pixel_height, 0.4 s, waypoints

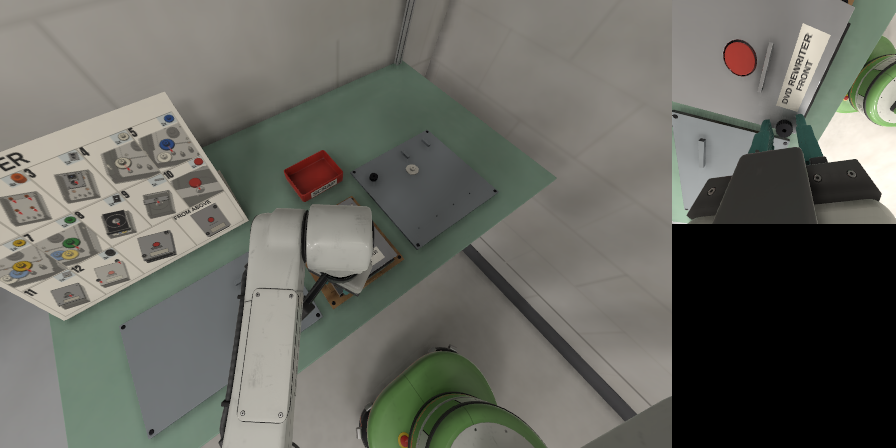R 5 486 108, -1 100 -1, 89 0 -46, 34. Base. Head -34 64. Camera 540, 0 90 44, 100 0 0

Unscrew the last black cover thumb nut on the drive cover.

R337280055500500500492 B500500500
